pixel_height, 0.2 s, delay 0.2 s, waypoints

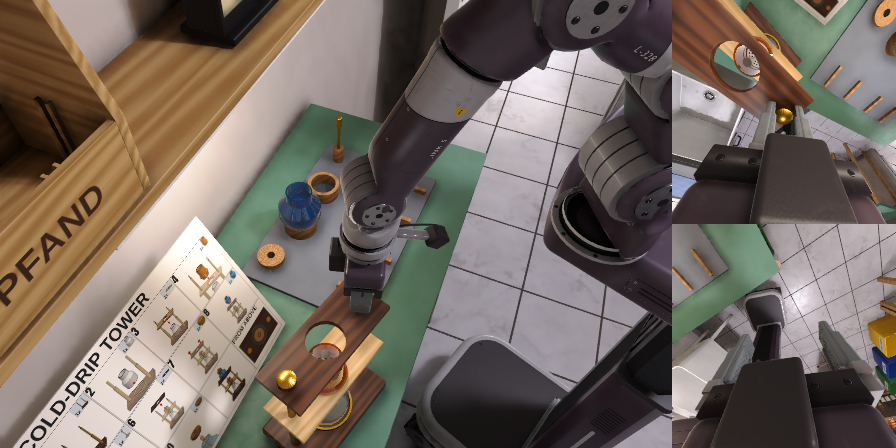R 448 625 938, 0 100 0, 67 0 74, 94. L 45 660 386, -1 100 0, 9 0 100, 25. Base. Camera 959, 1 79 61, 100 -1 0

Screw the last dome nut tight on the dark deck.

R552049333 L360294299500601500492 B500499499
